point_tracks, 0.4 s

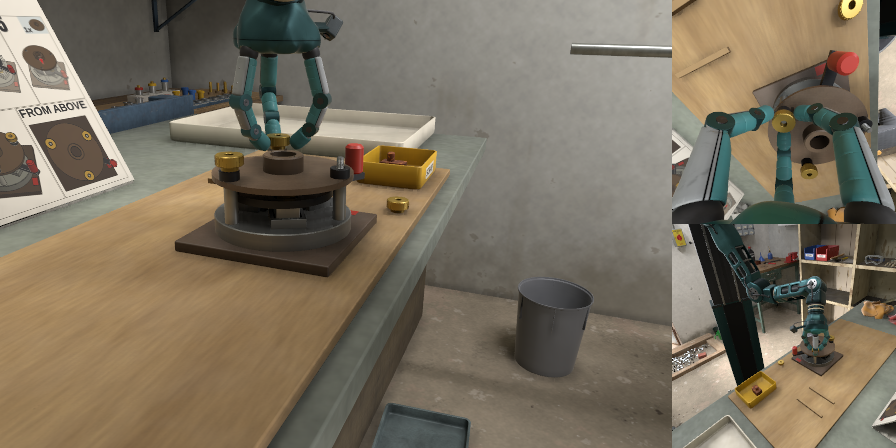R -68 -104 654, -2 94 33, 31 32 -89, 29, tips 0 -23 152, 20 11 152, -20 11 152. Base. Camera 237, 2 -94 -34
0: (275.3, 25.1, 0.614)
1: (272.4, 130.1, 0.676)
2: (281.5, 137.7, 0.632)
3: (0.000, -0.023, 0.152)
4: (0.020, 0.011, 0.152)
5: (-0.020, 0.011, 0.152)
base: (0.000, 0.000, 0.000)

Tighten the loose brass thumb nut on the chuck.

0: (275.3, 25.2, 0.614)
1: (274.3, 131.6, 0.668)
2: (279.5, 136.4, 0.640)
3: (0.000, -0.020, 0.152)
4: (0.015, 0.009, 0.152)
5: (-0.015, 0.009, 0.152)
